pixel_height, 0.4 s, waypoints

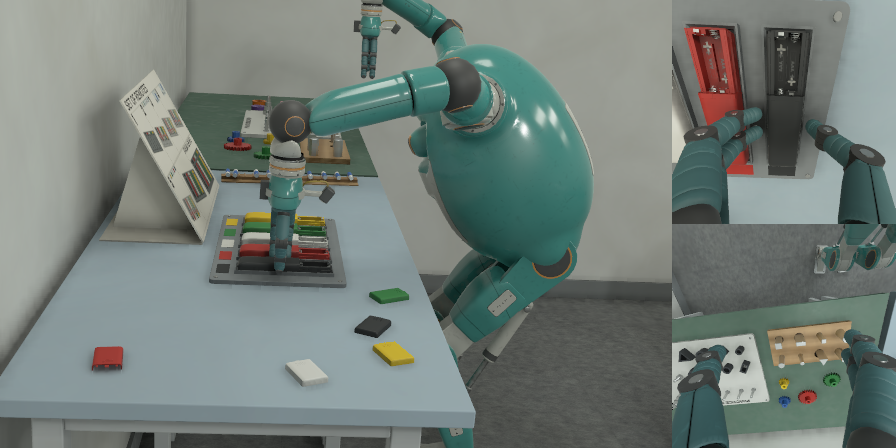R 106 307 2512, 0 100 0, -2 0 -100, 126, tips 0 -75 146, 12 74 147, -12 74 147. L -67 504 1448, -4 100 0, 4 1 -100, 48, tips 0 33 145, 12 -32 147, -12 -32 147. Base. Camera 537, 2 29 96, 100 -6 0

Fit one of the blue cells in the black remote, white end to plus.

L280239063500500500501t500500500i500500500m500500500 B500500500
